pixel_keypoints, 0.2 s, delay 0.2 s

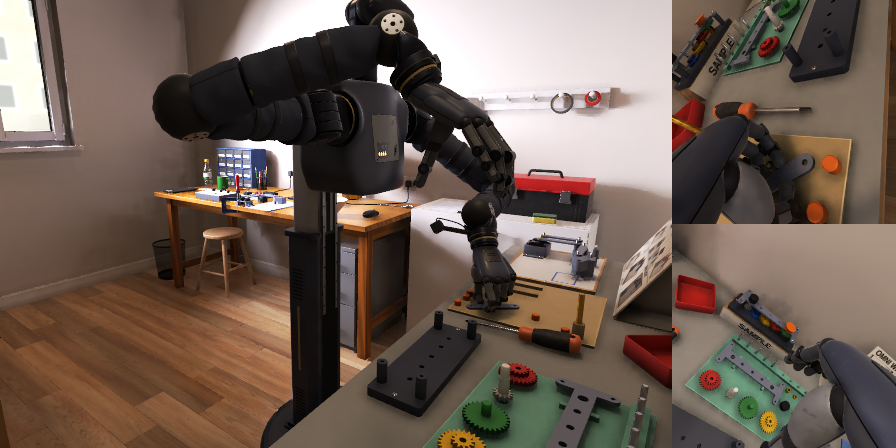R 171 -57 576, 0 97 23, 81 13 -57, 96, tips 15 -12 123, 21 106 124, 4 106 125, -13 107 122, -28 104 102. L 323 187 908, 0 98 19, -6 -19 98, 6, tips 18 -31 106, 18 -61 108, 6 -44 68, -10 -40 60, -21 -39 55. Base. Camera 388, 0 -97 -22

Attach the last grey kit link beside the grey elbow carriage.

R628302500t500500500 L651542498645619495649624502t500497498i501506498m500500496r500499497l500499497 B500500500
